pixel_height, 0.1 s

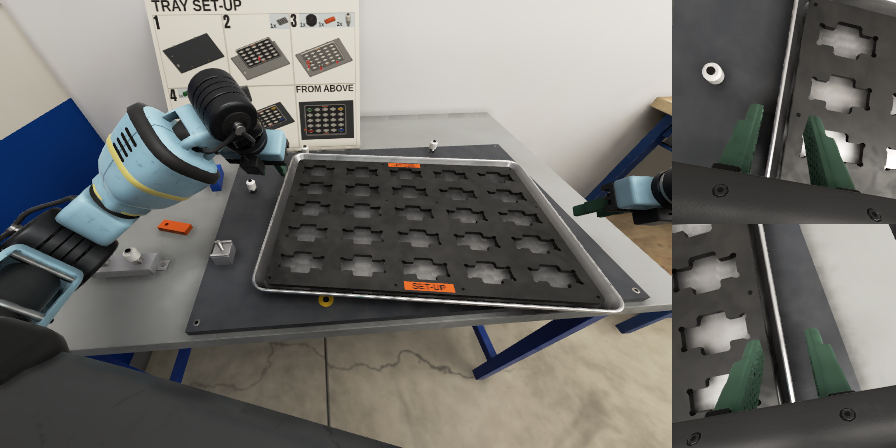R 512 348 358, 1 85 52, 100 2 -6, 36. L -140 321 459, 7 85 52, 99 -2 -10, 36. Base. Camera 433, 0 73 68, 100 0 0

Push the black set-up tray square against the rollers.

R585207076495503499500 L276177082498497502500
